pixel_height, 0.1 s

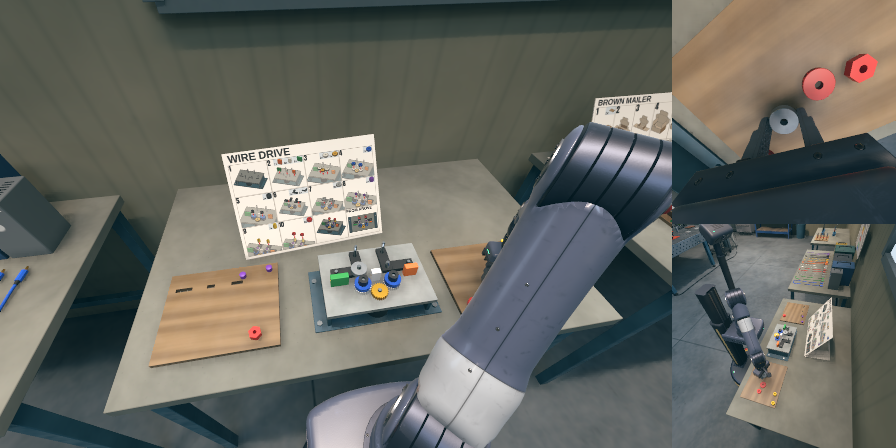R 416 640 420, 0 100 0, 99 0 -10, 39. Base. Head -10 46. Camera 677, 0 72 70, 100 0 0

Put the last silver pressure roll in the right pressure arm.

R493271069500500500490 B500500500
